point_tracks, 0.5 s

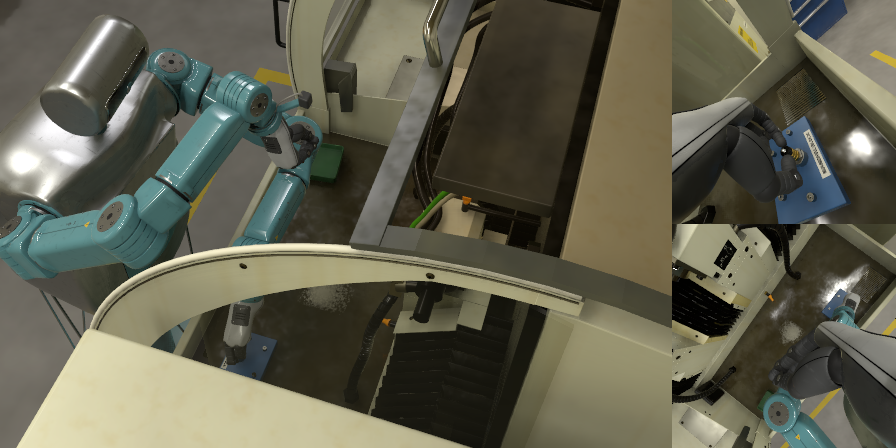R -47 -154 1623, 48 -27 84, -6 94 34, 0, tips 15 48 122, 23 49 125, 8 49 124. L -197 259 1840, 0 60 80, 18 -79 59, 7, tips 18 -31 106, 19 -62 108, 7 -44 65. Base. Camera 1666, 0 -61 -79
0: (273.7, 151.3, 1.523)
1: (309.3, 132.6, 1.620)
2: (308.7, 143.3, 1.627)
3: (0.015, 0.048, 0.122)
4: (0.023, 0.049, 0.125)
5: (0.008, 0.049, 0.124)
10: (234.0, 319.1, 1.744)
11: (240.9, 343.4, 1.847)
12: (237.8, 354.8, 1.832)
13: (0.018, -0.031, 0.106)
14: (0.019, -0.062, 0.108)
15: (0.007, -0.044, 0.065)
base: (0.000, 0.000, 0.000)

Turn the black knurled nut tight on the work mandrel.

0: (273.7, 151.5, 1.523)
1: (309.2, 132.8, 1.620)
2: (308.7, 143.6, 1.627)
3: (0.019, 0.074, 0.106)
4: (0.019, 0.028, 0.113)
5: (0.005, 0.039, 0.119)
10: (234.3, 317.8, 1.744)
11: (235.1, 344.2, 1.845)
12: (244.3, 352.2, 1.834)
14: (0.018, -0.063, 0.107)
15: (0.007, -0.044, 0.073)
